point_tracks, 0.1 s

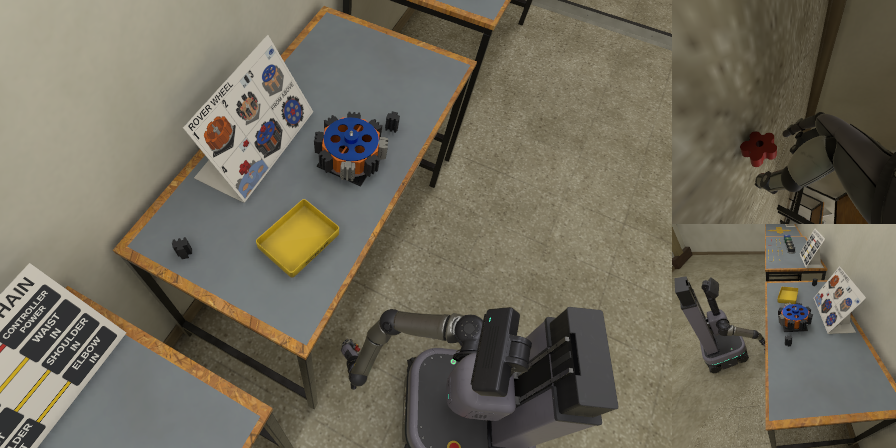R 77 508 2077, 44 -15 89, -79 -53 30, 41, tips 13 4 104, 13 79 105, 5 36 63, -9 34 56. Base. Camera 2104, 1 -50 -87
0: (341.3, 356.8, 1.971)
1: (359.6, 350.1, 2.068)
2: (347.7, 341.2, 2.086)
3: (0.013, 0.004, 0.104)
4: (0.013, 0.079, 0.105)
5: (0.005, 0.036, 0.063)
6: (-0.009, 0.034, 0.056)
base: (0.000, 0.000, 0.000)

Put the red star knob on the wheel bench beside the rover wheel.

0: (340.7, 358.6, 1.992)
1: (357.1, 350.6, 2.092)
2: (348.7, 344.2, 2.105)
3: (0.013, 0.018, 0.104)
4: (0.013, 0.065, 0.105)
6: (-0.009, 0.034, 0.055)
